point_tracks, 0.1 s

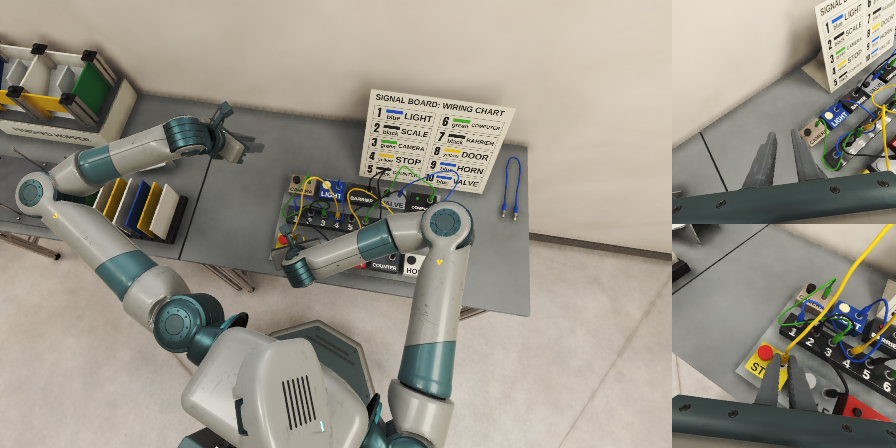R -121 46 1112, -15 -22 96, 96 -25 9, 13. L -223 -219 1030, 37 -13 92, 77 60 -22, 24. Base. Camera 1157, 0 -35 -94
0: (296.3, 250.5, 0.996)
1: (289.0, 240.0, 1.110)
2: (299.7, 237.2, 1.113)
10: (226.2, 140.1, 0.919)
11: (259.8, 147.9, 1.025)
12: (248.2, 138.9, 1.035)
base: (0.000, 0.000, 0.000)

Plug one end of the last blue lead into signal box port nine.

0: (296.4, 250.8, 0.999)
1: (291.1, 239.7, 1.113)
2: (297.7, 238.0, 1.115)
10: (226.3, 140.1, 0.919)
11: (259.9, 147.9, 1.025)
12: (248.3, 138.9, 1.035)
